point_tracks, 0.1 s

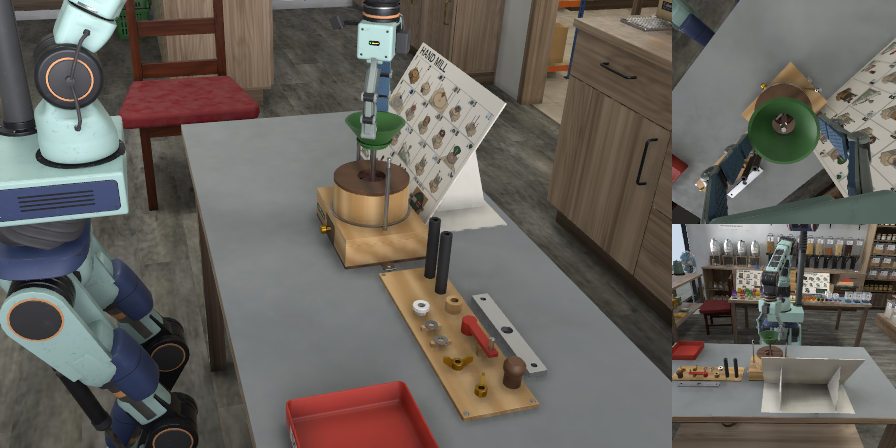R 72 -189 1313, -2 87 49, 25 -47 85, 108. Base. Camera 1521, 2 -87 -49
0: (378.0, 53.4, 1.254)
1: (367.0, 131.5, 1.259)
2: (381.5, 106.8, 1.367)
base: (0.000, 0.000, 0.000)

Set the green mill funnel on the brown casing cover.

0: (376.6, 74.4, 1.272)
1: (366.6, 150.3, 1.281)
2: (379.8, 126.3, 1.381)
